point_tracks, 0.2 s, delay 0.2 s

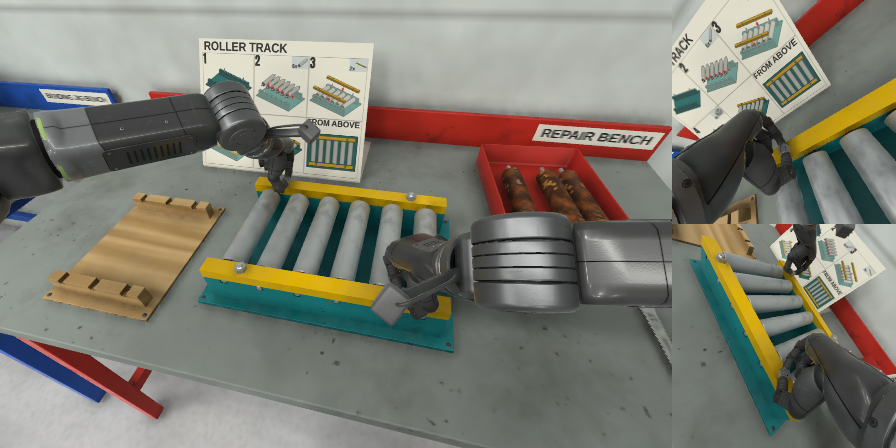R 96 105 447, 2 71 70, -36 -65 67, 4, tips 18 33 106, 18 60 108, 7 44 63, -10 41 57, -22 41 51. L -104 -81 642, 3 71 70, -16 70 -70, 4, tips 18 -32 106, 18 -59 109, 7 -44 63, -10 -41 56, -22 -41 51. Base. Camera 461, -3 -71 -71
0: (415.8, 239.8, 0.362)
1: (406.8, 303.3, 0.438)
2: (398.4, 289.7, 0.455)
3: (0.018, 0.033, 0.106)
4: (0.018, 0.060, 0.108)
5: (0.007, 0.044, 0.063)
6: (-0.010, 0.041, 0.057)
7: (-0.022, 0.041, 0.051)
10: (274.9, 129.5, 0.558)
11: (282.7, 187.0, 0.634)
12: (286.0, 179.8, 0.651)
13: (0.018, -0.032, 0.106)
14: (0.018, -0.059, 0.109)
15: (0.007, -0.044, 0.063)
16: (-0.010, -0.041, 0.056)
17: (-0.022, -0.041, 0.051)
base: (0.000, 0.000, 0.000)

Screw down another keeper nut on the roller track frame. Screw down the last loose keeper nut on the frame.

0: (416.0, 241.2, 0.360)
1: (403.1, 303.9, 0.438)
2: (403.1, 291.7, 0.452)
3: (0.018, 0.037, 0.104)
4: (0.019, 0.053, 0.105)
5: (0.007, 0.045, 0.062)
6: (-0.010, 0.042, 0.056)
7: (-0.022, 0.042, 0.051)
10: (274.5, 129.4, 0.559)
11: (280.8, 185.7, 0.638)
12: (287.7, 180.8, 0.648)
13: (0.018, -0.037, 0.104)
14: (0.019, -0.051, 0.105)
15: (0.007, -0.045, 0.062)
16: (-0.010, -0.043, 0.055)
17: (-0.022, -0.042, 0.051)
